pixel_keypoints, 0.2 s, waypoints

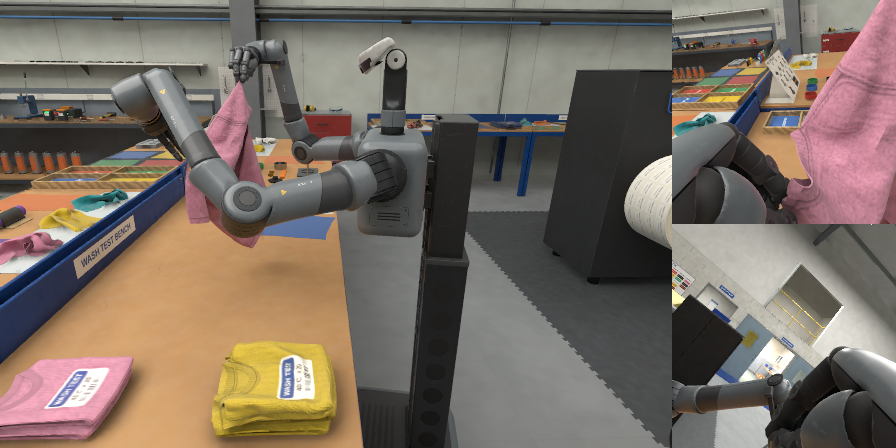R -270 -419 1191, -10 93 -35, -10 -36 -93, 0, tips 19 48 121, 24 55 125, 6 50 122, -14 43 56. L -383 -189 1072, 41 68 60, 47 40 -78, 0, tips 16 -46 121, 24 -57 125, 6 -51 123, -13 -49 121. Base. Camera 606, 1 -94 -35

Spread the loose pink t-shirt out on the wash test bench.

R416242509408293510405286510t502522488i499481492m500492495r500500500 L319319479348382485347379484t505477488i498521491m500506497r500500500 B500500500
